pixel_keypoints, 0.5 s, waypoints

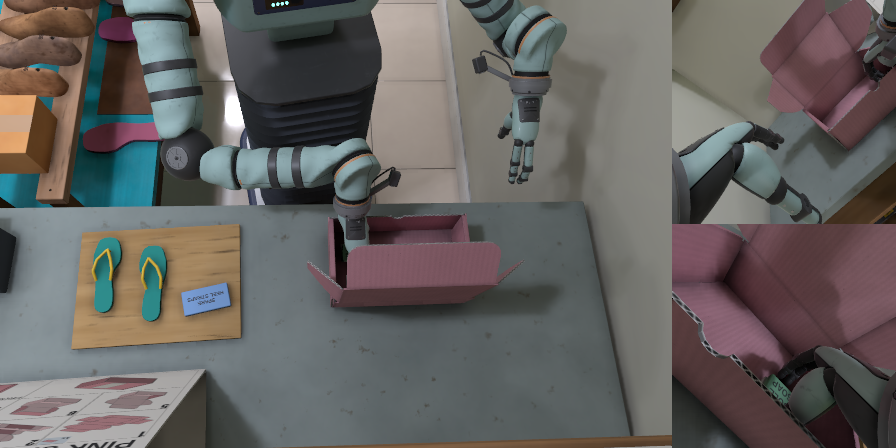R 39 54 1000, -4 34 94, 4 94 -34, 42, tips 12 12 104, 18 66 105, 4 67 106. L 305 -120 928, -2 52 85, -7 -85 52, 81, tips 13 11 103, 18 -89 104, 4 -90 105. Base. Camera 981, 4 -34 -94

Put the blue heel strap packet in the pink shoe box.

R518483413512493425515547421t500500500i499500500m500500500 L693325500664365500677431500t500500500i500500500 B500500500
